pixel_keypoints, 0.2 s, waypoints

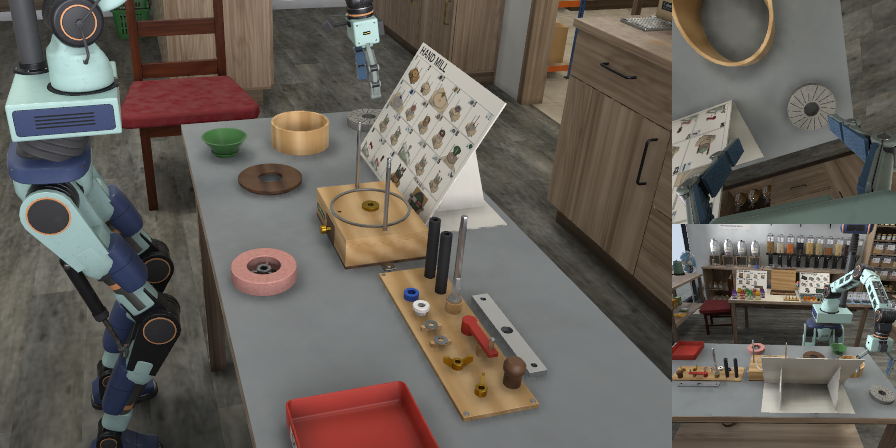R 83 -345 1827, 13 85 51, -19 -48 85, 134. Base. Camera 1521, 2 -87 -49

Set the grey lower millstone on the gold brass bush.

R525238528541318529524290526 B500500500
